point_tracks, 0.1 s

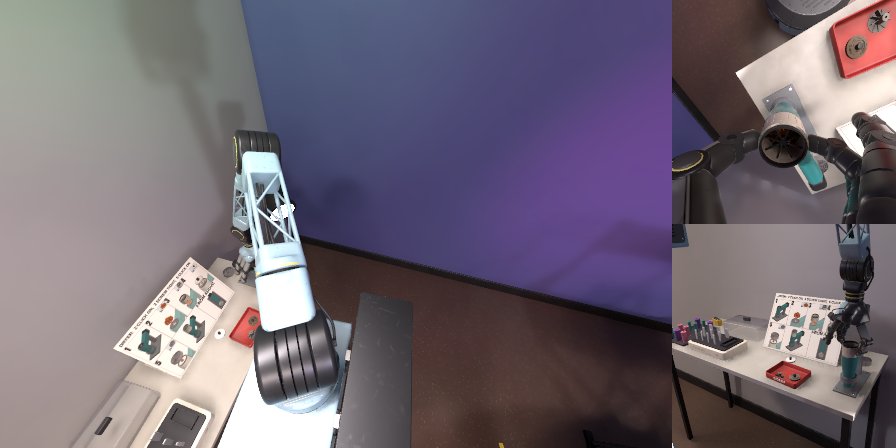R -388 205 1258, 0 68 73, -74 49 -46, 52, tips 0 -39 165, 30 96 175, 0 36 165, -30 98 175. Camera 1235, 0 -68 -73
0: (251.9, 249.4, 1.170)
1: (263.9, 259.8, 1.275)
2: (251.2, 268.0, 1.242)
3: (0.000, -0.039, 0.165)
4: (0.030, 0.096, 0.175)
5: (0.000, 0.036, 0.165)
6: (-0.030, 0.098, 0.175)

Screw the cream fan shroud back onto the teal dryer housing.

0: (252.2, 249.6, 1.169)
1: (263.7, 263.0, 1.261)
2: (252.2, 265.1, 1.252)
3: (0.000, -0.023, 0.161)
4: (0.030, 0.094, 0.176)
5: (0.000, 0.011, 0.154)
6: (-0.030, 0.095, 0.176)
